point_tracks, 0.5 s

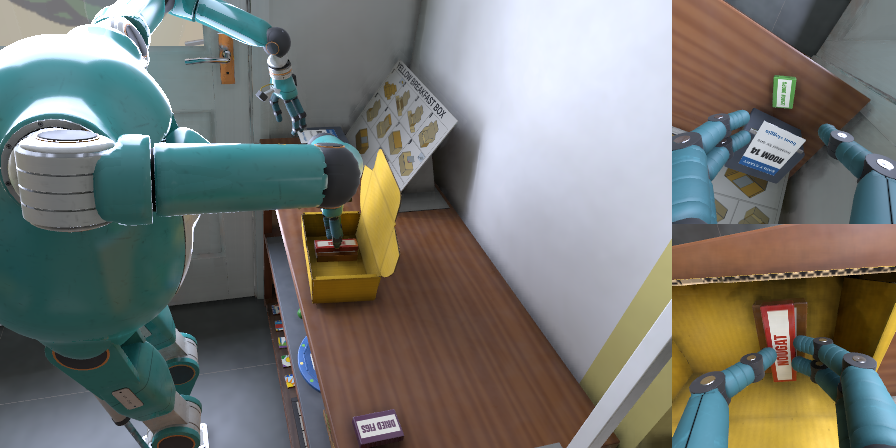R -1 33 1146, 10 77 63, -14 -62 78, 15, tips 0 -16 144, 12 17 146, -12 15 145. L -135 -285 1402, 6 72 69, -65 -50 57, 69, tips 0 44 145, 12 -42 146, -12 -42 146. Base. Camera 1533, 8 -79 -61
0: (329.3, 195.4, 1.070)
1: (335.8, 242.2, 1.132)
2: (333.6, 232.5, 1.159)
3: (0.000, -0.016, 0.144)
4: (0.012, 0.017, 0.146)
5: (-0.012, 0.015, 0.145)
10: (281.6, 83.2, 1.319)
11: (277.9, 116.1, 1.427)
12: (296.7, 128.2, 1.377)
13: (0.000, 0.044, 0.145)
14: (0.012, -0.042, 0.146)
15: (-0.012, -0.042, 0.146)
base: (0.000, 0.000, 0.000)

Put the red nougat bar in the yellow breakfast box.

0: (329.4, 195.8, 1.071)
1: (337.7, 251.4, 1.109)
2: (331.8, 224.7, 1.184)
3: (0.000, -0.047, 0.145)
4: (0.012, 0.047, 0.146)
5: (-0.012, 0.046, 0.146)
10: (281.6, 83.2, 1.319)
11: (278.0, 116.1, 1.427)
12: (296.8, 128.2, 1.377)
13: (0.000, 0.043, 0.145)
14: (0.012, -0.043, 0.146)
